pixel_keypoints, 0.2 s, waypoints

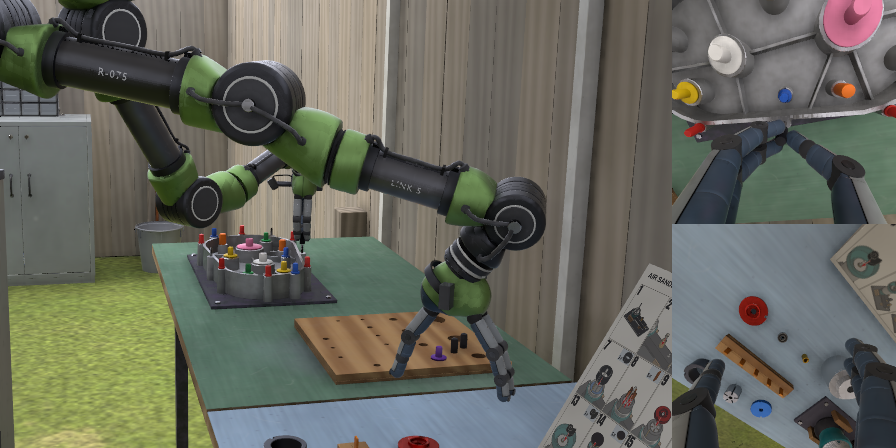R 149 198 1210, -3 98 20, 90 11 -42, 126, tips 0 -75 146, 12 74 147, -12 74 147. L -77 22 2163, -4 99 12, 5 -12 99, 1, tips 0 10 145, 12 -8 147, -12 -8 147. Base. Camera 567, 3 -98 -20

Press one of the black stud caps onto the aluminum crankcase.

R619592499561711499668742500 L468439501466515499466515502t500498499i500505498m500502499 B500500500
